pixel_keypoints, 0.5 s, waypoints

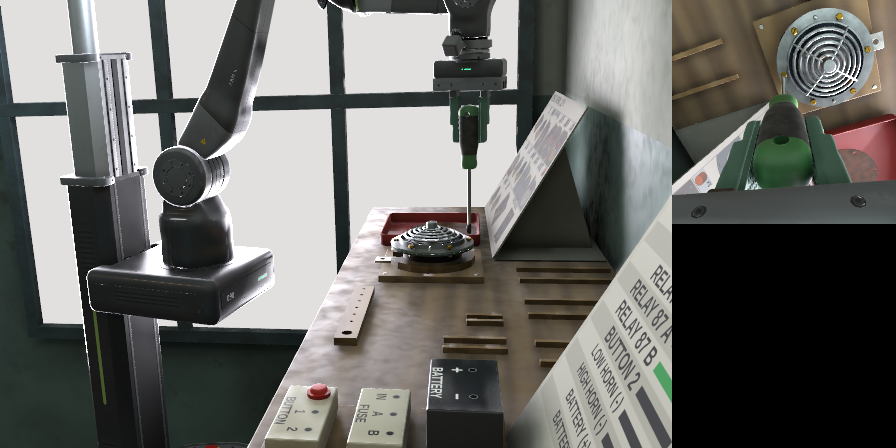R 219 -146 1229, 4 97 23, -92 -5 38, 31. Base. Camera 378, -4 -97 -23

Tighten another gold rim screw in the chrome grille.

R630255500637363518621368482 B500500500
